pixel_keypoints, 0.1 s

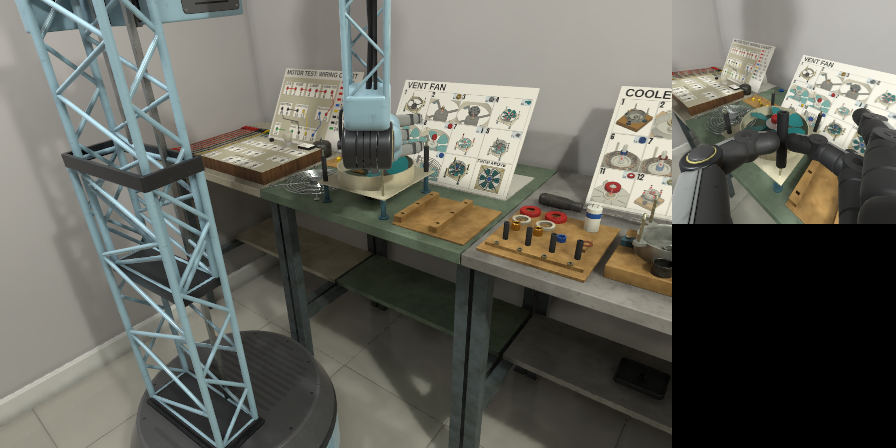R 92 -198 1035, 14 -24 96, 98 -8 -16, 6, tips 0 -17 158, 30 94 176, 0 12 160, -30 94 176. Camera 1322, -8 -89 -45

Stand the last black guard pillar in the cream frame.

R538384533539368524547367524t500505498i500500500m500488493r500501500
